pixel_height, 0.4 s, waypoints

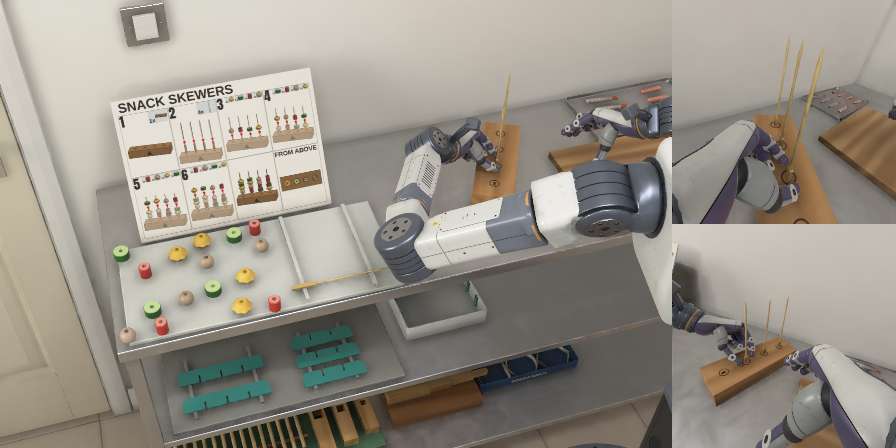R 496 1107 1365, -48 88 -3, -30 -14 94, 96, tips 15 -12 123, 21 106 124, 4 106 125, -13 107 122, -28 104 102. L 337 1197 1443, 73 68 -3, -11 8 -99, 15, tips 15 -25 125, 15 -66 126, 6 -43 74, -10 -40 66, -21 -39 59. Base. Camera 1261, -1 69 72, 100 1 0

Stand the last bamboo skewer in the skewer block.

R580149153 L494159063500500500499t499499499i499500500m500500500r500500499l500500500 B500500500
